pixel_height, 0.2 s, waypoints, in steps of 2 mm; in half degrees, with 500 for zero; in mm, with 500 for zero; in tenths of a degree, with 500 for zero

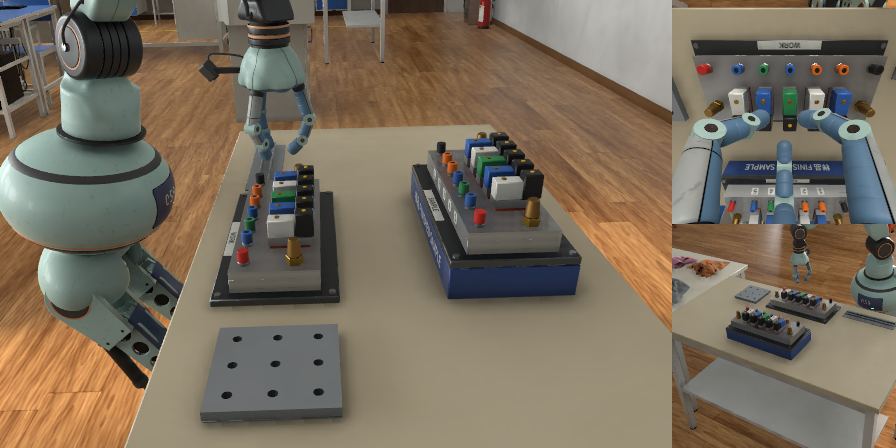R -98 300 883, -1 100 0, 47 0 88, 35, tips 0 -26 146, 22 13 146, -21 13 147. Base. Camera 1294, -1 44 90, 100 2 0

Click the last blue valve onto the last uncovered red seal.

done
